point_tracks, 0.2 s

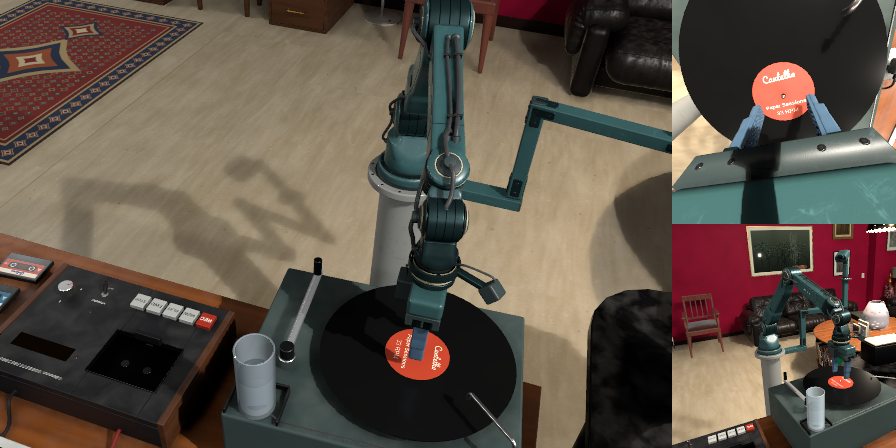R 125 164 935, -5 78 63, -26 60 -76, 60. Camera 925, 5 -78 -63
0: (430.8, 274.8, 0.860)
1: (423.3, 314.2, 0.966)
2: (414.9, 353.5, 0.905)

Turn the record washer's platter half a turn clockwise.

0: (430.2, 277.9, 0.864)
1: (422.3, 316.8, 0.970)
2: (414.9, 356.3, 0.909)
